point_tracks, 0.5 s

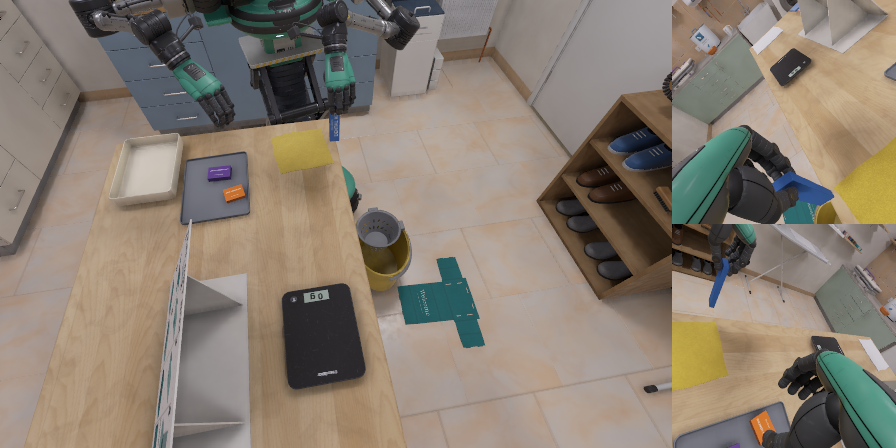R -304 -289 851, 3 55 83, 84 44 -32, 50, tips 15 14 124, 21 79 126, 4 79 126, -12 80 122, -27 82 110. L -6 -327 915, 3 55 83, -13 -82 55, 7, tips 15 -35 124, 21 -57 125, 4 -57 126, -13 -51 122, -27 -54 109. Base. Camera 1657, -2 -55 -83
0: (201.8, 69.0, 0.751)
1: (209.0, 108.1, 0.862)
2: (228.6, 117.0, 0.840)
3: (0.015, 0.014, 0.124)
4: (0.021, 0.079, 0.126)
5: (0.004, 0.079, 0.126)
6: (-0.012, 0.080, 0.122)
7: (-0.027, 0.082, 0.110)
10: (331.6, 66.1, 0.815)
11: (332.4, 103.8, 0.923)
12: (333.6, 109.9, 0.908)
13: (0.015, -0.035, 0.124)
14: (0.021, -0.057, 0.125)
15: (0.004, -0.057, 0.126)
16: (-0.013, -0.051, 0.122)
17: (-0.027, -0.054, 0.109)
base: (0.000, 0.000, 0.000)

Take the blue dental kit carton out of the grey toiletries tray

0: (203.2, 68.3, 0.751)
1: (210.1, 107.5, 0.862)
2: (229.7, 116.4, 0.840)
7: (-0.027, 0.081, 0.109)
10: (332.7, 65.8, 0.816)
11: (333.5, 104.3, 0.921)
12: (334.4, 108.8, 0.910)
13: (0.016, -0.047, 0.120)
14: (0.021, -0.049, 0.123)
15: (0.004, -0.052, 0.123)
base: (-0.007, 0.070, -0.053)
